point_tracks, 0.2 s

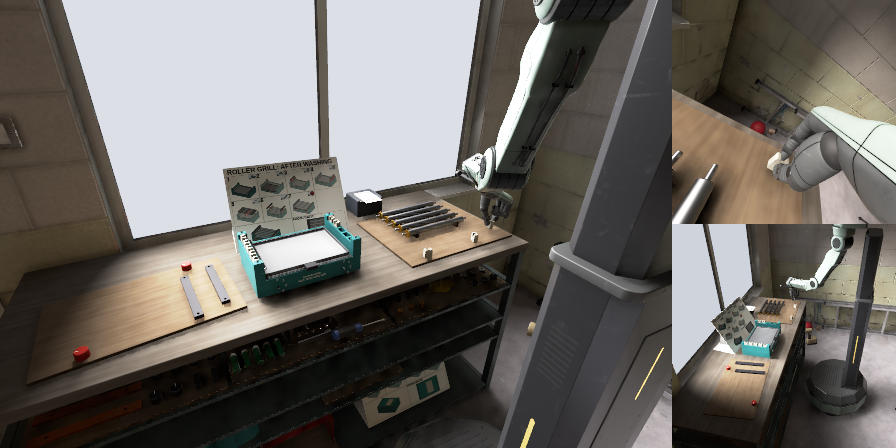R 583 -12 1334, 1 89 45, 96 -13 24, 0, tips 20 45 148, 22 68 149, 8 53 80, -13 49 72. Base. Camera 633, -1 -90 -44
0: (495.6, 190.2, 1.280)
1: (487.2, 220.3, 1.331)
2: (491.7, 219.6, 1.336)
3: (0.020, 0.045, 0.148)
4: (0.022, 0.068, 0.149)
5: (0.008, 0.053, 0.080)
6: (-0.013, 0.049, 0.072)
base: (0.000, 0.000, 0.000)

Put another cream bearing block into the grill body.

0: (495.4, 185.0, 1.271)
1: (487.2, 215.7, 1.321)
2: (491.6, 214.9, 1.327)
3: (0.020, 0.051, 0.146)
4: (0.023, 0.062, 0.147)
5: (0.008, 0.053, 0.078)
6: (-0.013, 0.049, 0.070)
